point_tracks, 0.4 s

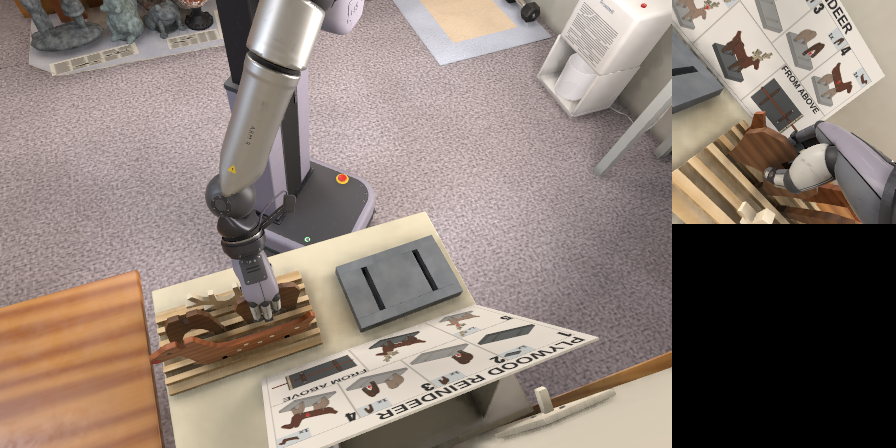R -111 126 730, -4 52 86, 34 81 -47, 17, tips 13 24 105, 18 54 106, 3 54 106, -10 55 102. Base. Camera 794, 4 -52 -85
0: (260.8, 268.2, 0.627)
1: (265.2, 289.4, 0.739)
2: (271.3, 309.2, 0.721)
3: (0.013, 0.024, 0.105)
4: (0.018, 0.054, 0.106)
5: (0.003, 0.054, 0.106)
6: (-0.010, 0.055, 0.102)
base: (0.000, 0.000, 0.000)

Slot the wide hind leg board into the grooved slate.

0: (260.9, 268.7, 0.631)
1: (266.7, 294.1, 0.738)
2: (269.9, 304.8, 0.729)
3: (0.013, 0.032, 0.105)
4: (0.018, 0.045, 0.106)
5: (0.003, 0.045, 0.106)
6: (-0.010, 0.045, 0.102)
